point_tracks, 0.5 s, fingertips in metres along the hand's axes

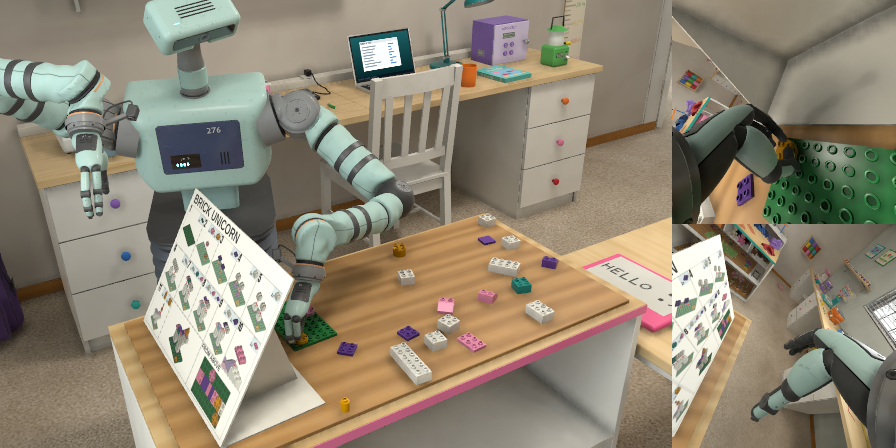R -408 -42 1158, 4 91 42, 14 41 -90, 81, tips 13 -10 103, 18 89 104, 3 89 105. L -77 222 1293, -1 90 44, 21 -43 88, 4, tips 14 -27 90, 15 -50 91, 5 -36 58. Base. Camera 797, -4 -89 -45
0: (85.9, 132.0, 1.108)
1: (104.6, 188.0, 1.204)
2: (94.6, 210.1, 1.113)
3 thumb: (0.013, -0.010, 0.103)
4 index: (0.018, 0.089, 0.104)
5 middle: (0.003, 0.089, 0.105)
10: (294.1, 284.5, 1.240)
11: (296.7, 334.0, 1.304)
12: (293.5, 341.2, 1.283)
13 thumb: (0.014, -0.027, 0.090)
14 index: (0.015, -0.050, 0.091)
15 middle: (0.005, -0.036, 0.058)
base: (0.000, 0.000, 0.000)

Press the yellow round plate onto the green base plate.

0: (86.0, 131.9, 1.108)
1: (104.6, 187.9, 1.204)
2: (94.6, 210.0, 1.113)
10: (290.9, 286.5, 1.240)
11: (294.3, 336.4, 1.303)
12: (292.3, 344.4, 1.278)
13 thumb: (0.014, -0.025, 0.091)
14 index: (0.014, -0.053, 0.092)
15 middle: (0.005, -0.036, 0.063)
